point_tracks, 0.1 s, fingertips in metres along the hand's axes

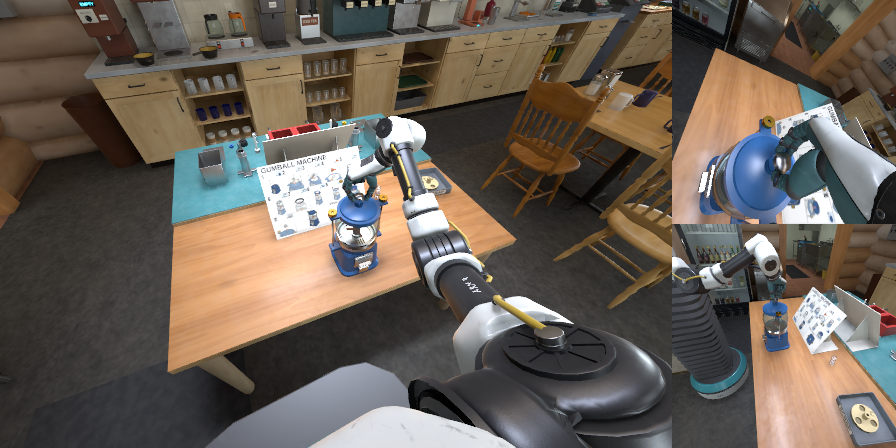R 71 -83 771, 1 66 75, -99 -8 9, 23, tips 15 27 124, 24 65 126, 6 65 125, -10 43 56, -22 42 51. Base. Head -25 48. Camera 839, 0 -67 -75
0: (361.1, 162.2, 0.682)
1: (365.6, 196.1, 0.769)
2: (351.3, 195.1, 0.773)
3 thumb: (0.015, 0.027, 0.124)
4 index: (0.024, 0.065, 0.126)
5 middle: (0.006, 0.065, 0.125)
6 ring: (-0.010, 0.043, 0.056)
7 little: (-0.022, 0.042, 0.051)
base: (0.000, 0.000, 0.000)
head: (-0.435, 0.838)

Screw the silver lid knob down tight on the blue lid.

0: (361.2, 162.0, 0.682)
1: (362.6, 197.4, 0.766)
2: (354.6, 193.8, 0.777)
3 thumb: (0.018, 0.046, 0.118)
4 index: (0.022, 0.054, 0.123)
5 middle: (0.006, 0.057, 0.122)
7 little: (-0.021, 0.041, 0.052)
head: (-0.432, 0.839)
